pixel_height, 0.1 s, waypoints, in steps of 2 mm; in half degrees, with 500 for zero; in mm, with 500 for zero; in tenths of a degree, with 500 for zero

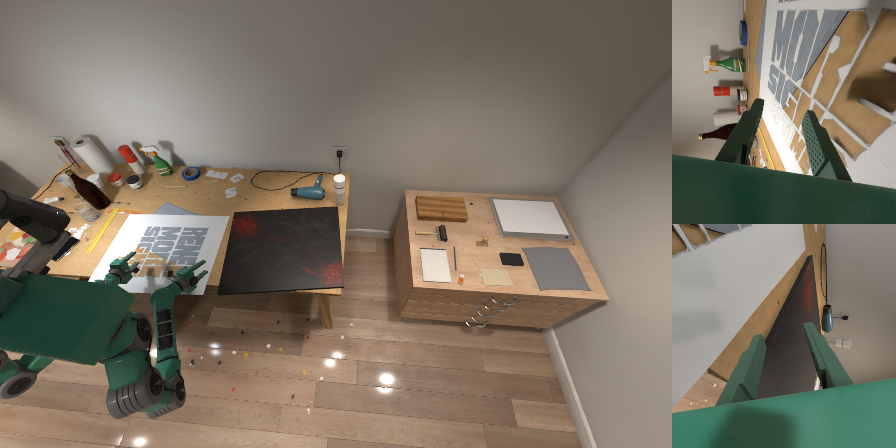R -665 1205 650, 32 45 84, 6 -89 45, 50. L -1032 1205 703, -7 44 89, -7 89 -45, 50. Base. Camera 2040, -2 80 60, 100 2 0

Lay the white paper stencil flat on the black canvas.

R204266418500500500500 L134257418500499500500 B403543534
